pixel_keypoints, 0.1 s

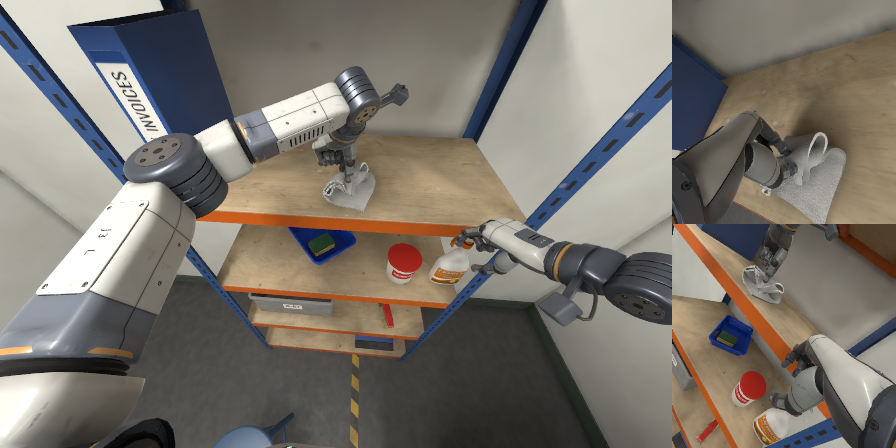R 270 62 455, -14 40 91, -39 -86 32, 25, tips 15 19 124, 15 75 125, 6 43 74, -10 40 66, -21 39 59. L 17 -124 545, 13 68 72, 49 59 -64, 5, tips 15 -25 125, 18 -46 124, 6 -45 63, -10 -43 56, -22 -42 51. Camera 1665, 0 -67 -74

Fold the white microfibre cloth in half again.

R684512501636557503626531499t500500500i500499500m500500500r500500500l501500499 L500352508508427509503422501t503464487i506529482m500500500r500500500l501501500
